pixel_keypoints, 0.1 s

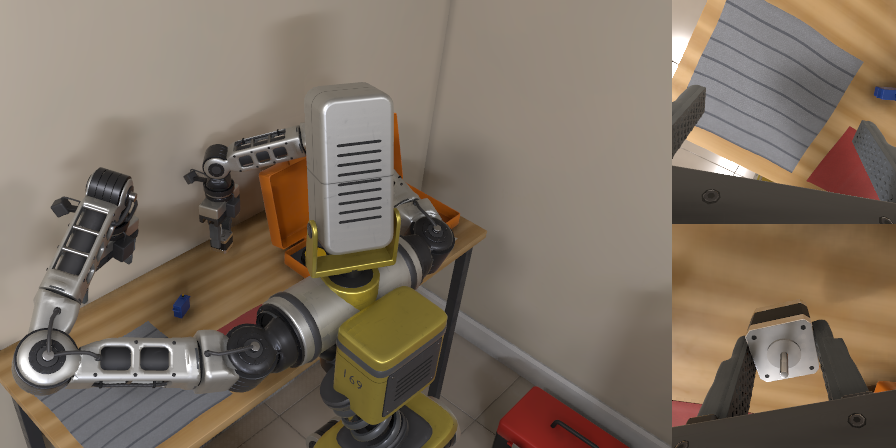R -269 29 1761, -6 79 61, 34 -56 75, 42. L -414 92 1343, -24 71 66, 44 -53 73, 110. Base. Camera 1208, 6 -79 -61

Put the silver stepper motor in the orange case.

R389454490385526493396507489 L273505500 B500500500
